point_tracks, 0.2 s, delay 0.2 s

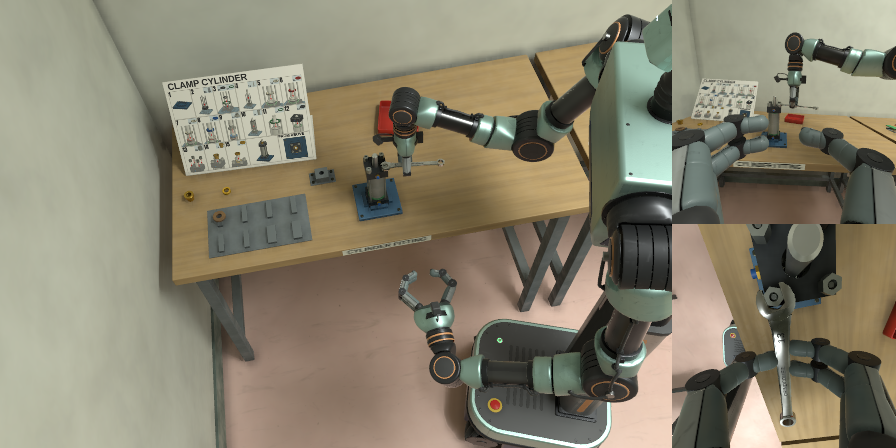R 191 -157 1631, 11 54 84, -1 -84 54, 9, tips 0 -14 130, 12 12 131, -12 12 130. L 202 110 1387, -17 -87 46, 98 -19 1, 29, tips 0 24 129, 12 -23 131, -12 -23 131. Base. Camera 2317, -9 -54 -84
0: (404.1, 136.7, 1.531)
1: (405.0, 169.7, 1.624)
2: (404.3, 161.5, 1.639)
3: (0.000, -0.014, 0.130)
4: (0.012, 0.012, 0.131)
5: (-0.012, 0.012, 0.130)
10: (434.2, 318.8, 1.332)
11: (431.8, 268.2, 1.387)
12: (411.1, 272.1, 1.386)
13: (0.000, 0.024, 0.129)
14: (0.012, -0.023, 0.131)
15: (-0.012, -0.023, 0.131)
base: (0.000, 0.000, 0.000)

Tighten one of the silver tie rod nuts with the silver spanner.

0: (403.9, 138.7, 1.527)
1: (404.4, 170.5, 1.622)
2: (404.7, 164.7, 1.633)
3: (0.000, -0.006, 0.124)
4: (0.012, 0.003, 0.127)
5: (-0.012, 0.004, 0.126)
10: (434.2, 318.8, 1.332)
11: (431.8, 268.1, 1.387)
12: (411.2, 272.1, 1.386)
14: (0.012, -0.022, 0.131)
15: (-0.012, -0.023, 0.130)
